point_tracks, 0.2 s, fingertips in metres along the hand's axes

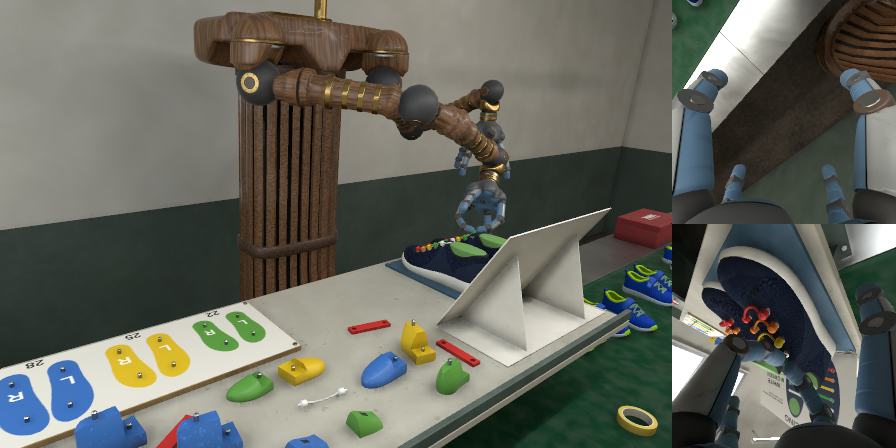R 415 25 1452, -35 84 -42, 81 5 -58, 5, tips 0 -12 164, 126 0 172, -1 12 163, -125 0 172. L 544 -205 1824, -5 95 31, -79 15 -60, 195, tips 0 110 179, 110 0 179, 0 -110 179, -110 0 179. Base. Camera 557, 4 -95 -31
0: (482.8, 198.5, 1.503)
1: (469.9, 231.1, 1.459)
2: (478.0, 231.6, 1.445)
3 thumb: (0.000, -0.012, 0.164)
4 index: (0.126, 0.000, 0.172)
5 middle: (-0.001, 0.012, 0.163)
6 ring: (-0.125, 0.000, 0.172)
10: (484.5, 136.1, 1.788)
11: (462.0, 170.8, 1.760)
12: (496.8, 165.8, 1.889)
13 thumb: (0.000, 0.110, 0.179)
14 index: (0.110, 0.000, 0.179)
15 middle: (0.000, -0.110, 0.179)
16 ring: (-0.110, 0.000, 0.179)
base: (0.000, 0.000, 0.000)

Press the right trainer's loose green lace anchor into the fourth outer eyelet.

0: (482.8, 198.7, 1.502)
1: (470.6, 231.3, 1.458)
2: (477.2, 231.7, 1.446)
3 thumb: (0.000, -0.005, 0.158)
4 index: (0.127, 0.000, 0.172)
5 middle: (0.001, 0.003, 0.156)
6 ring: (-0.127, 0.000, 0.172)
10: (484.6, 136.1, 1.787)
11: (462.0, 170.8, 1.760)
12: (496.8, 165.8, 1.889)
